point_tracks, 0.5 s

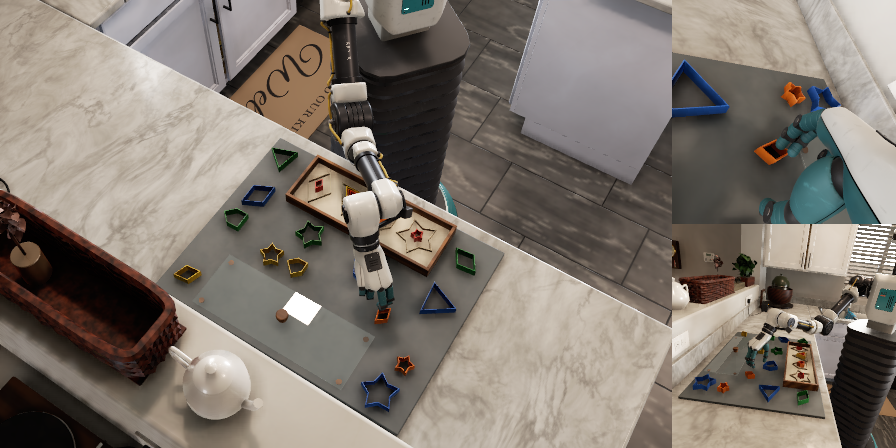R 98 153 1751, 0 52 85, 30 81 -50, 54, tips 15 12 124, 24 81 125, 6 81 125, -10 41 66, -21 39 60. Base. Camera 1642, 1 -53 -85
0: (379.9, 264.5, 1.649)
1: (372.2, 275.4, 1.769)
2: (382.7, 302.6, 1.733)
3: (0.015, 0.012, 0.124)
4: (0.024, 0.081, 0.125)
5: (0.006, 0.081, 0.125)
6: (-0.010, 0.041, 0.066)
7: (-0.021, 0.039, 0.060)
base: (0.000, 0.000, 0.000)

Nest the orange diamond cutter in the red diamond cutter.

0: (383.9, 286.0, 1.644)
1: (378.3, 295.7, 1.765)
2: (383.3, 324.4, 1.726)
4: (0.024, 0.080, 0.125)
5: (0.006, 0.082, 0.125)
6: (-0.010, 0.041, 0.065)
